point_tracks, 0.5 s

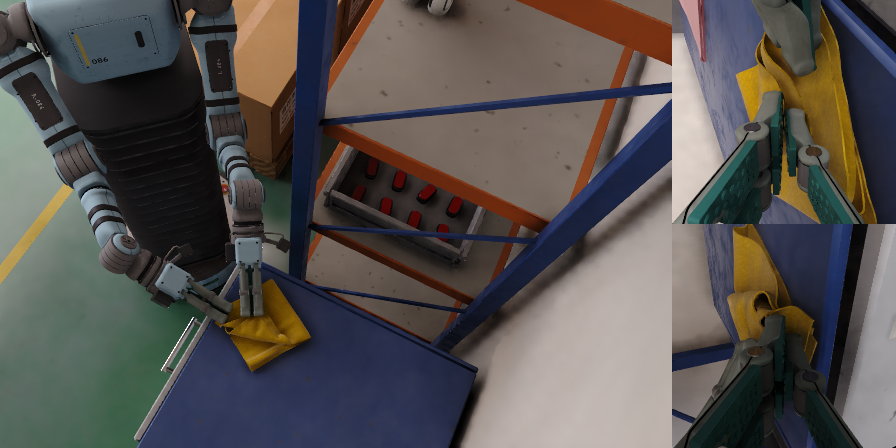R -235 179 1258, 79 53 31, -47 20 86, 0. L -172 171 1259, 3 99 10, -12 -9 99, 1. Camera 2367, 8 -41 -91
0: (169.0, 281.3, 1.220)
1: (221.8, 310.1, 1.249)
2: (218.7, 310.8, 1.266)
10: (248.2, 248.5, 1.247)
11: (251.1, 305.2, 1.269)
12: (250.9, 307.6, 1.248)

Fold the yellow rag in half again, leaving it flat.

0: (169.6, 281.9, 1.222)
1: (222.3, 310.5, 1.252)
2: (219.2, 311.2, 1.269)
10: (248.5, 248.3, 1.246)
11: (251.3, 305.1, 1.269)
12: (251.2, 307.5, 1.248)
